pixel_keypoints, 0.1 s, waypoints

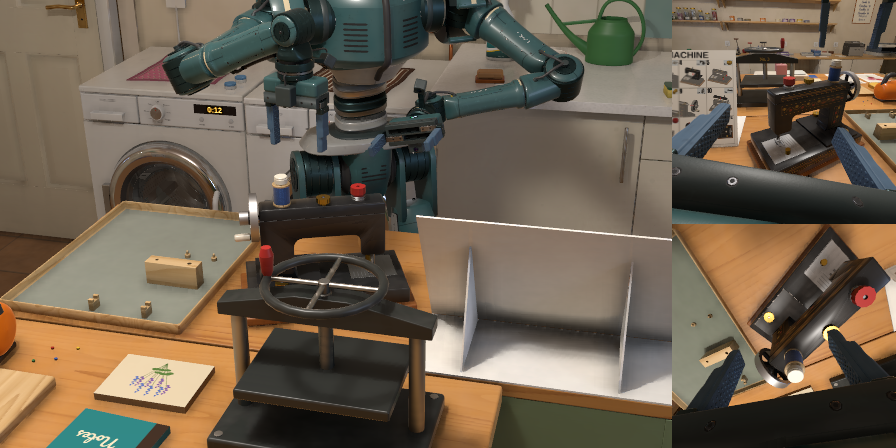R -69 -152 1748, 3 91 41, 87 18 -46, 90. L 129 -153 1909, -37 45 -81, -90 6 44, 110. Base. Camera 888, -3 -91 -42

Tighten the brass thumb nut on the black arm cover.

R447271514421361509479367519 L581353500534389500593381500 B500500500
